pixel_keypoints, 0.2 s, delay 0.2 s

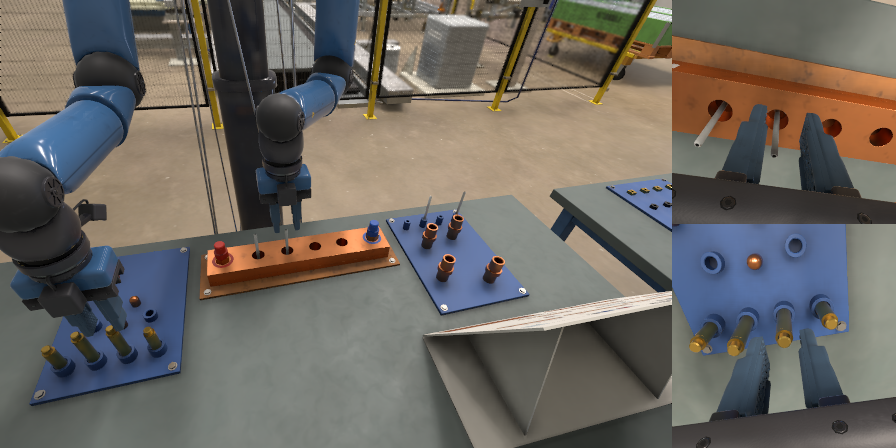R -333 139 480, -5 75 65, 96 -14 23, 28. L -102 -2 686, -5 76 65, 96 -13 23, 30. Base. Camera 539, 5 -76 -65

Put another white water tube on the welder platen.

R228559500 L486402528495475525475479527 B500500500
